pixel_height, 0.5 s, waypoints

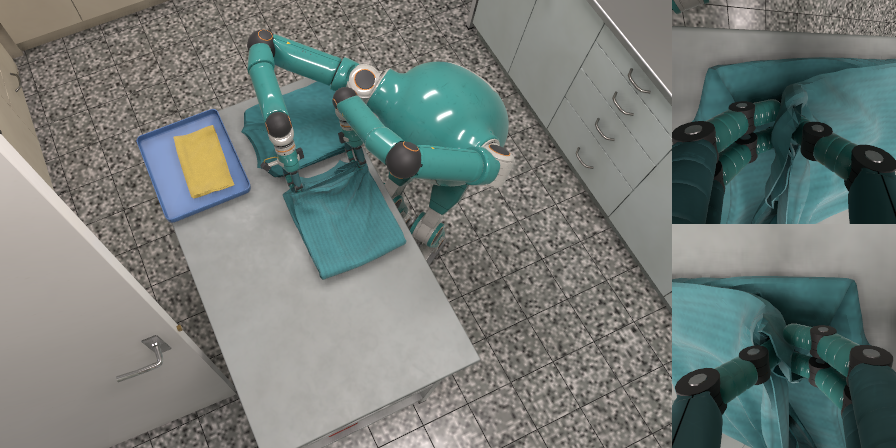R -133 1719 874, 17 90 -40, -37 43 82, 0, tips 0 -7 143, 12 8 145, -12 7 145. L 55 1719 957, 18 90 -39, 37 -43 -82, 1, tips 0 9 144, 12 -9 145, -12 -8 145. Base. Camera 1794, -1 92 40, 100 1 0

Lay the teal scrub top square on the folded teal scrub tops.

R295189045499499499500t500513493i500489495m500490496 L356164044499499500499t500486493i500511495m500510495 B500500500
